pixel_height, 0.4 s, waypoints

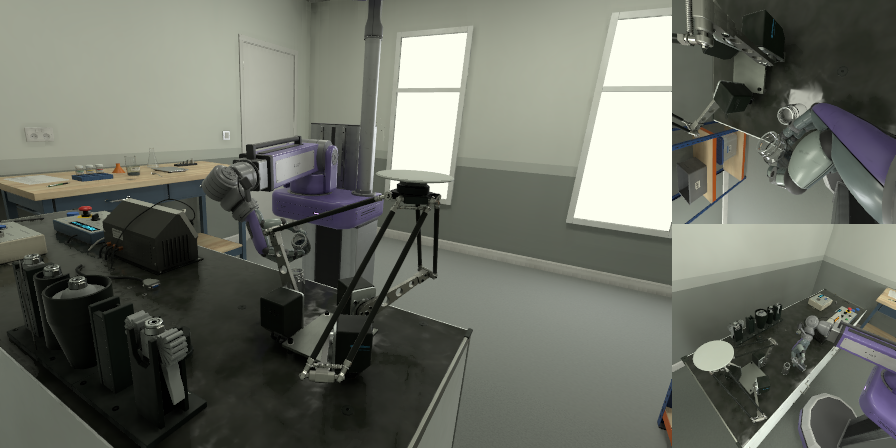R -75 283 809, 95 23 21, -9 85 -51, 33, tips 14 19 122, 24 66 123, 7 68 123, -8 29 64, -17 31 56. Camera 400, 1 27 96, 100 -4 0

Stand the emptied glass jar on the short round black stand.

R299253093522511495486t504534488i497482495m499482493r500500499l500500501
